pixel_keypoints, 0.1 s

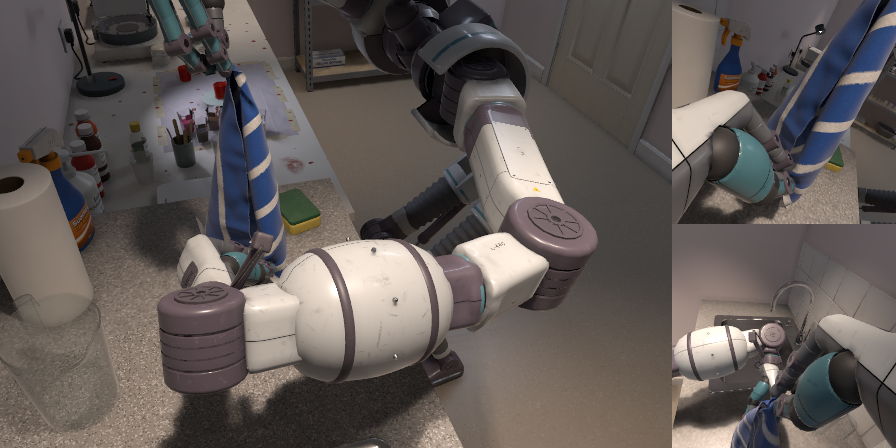R -140 -193 665, 30 83 48, -24 55 -80, 0, tips 20 51 152, 31 65 155, 7 58 151. L -105 56 779, 47 6 88, 81 38 -46, 0, tips 19 -48 154, 30 -63 155, 6 -56 152. Camera 832, 1 -78 -63

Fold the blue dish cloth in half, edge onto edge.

R344114504389248504382256504t506530486i497477489m500496498 L372555460433566468421558468t507465485i498525489m501507496
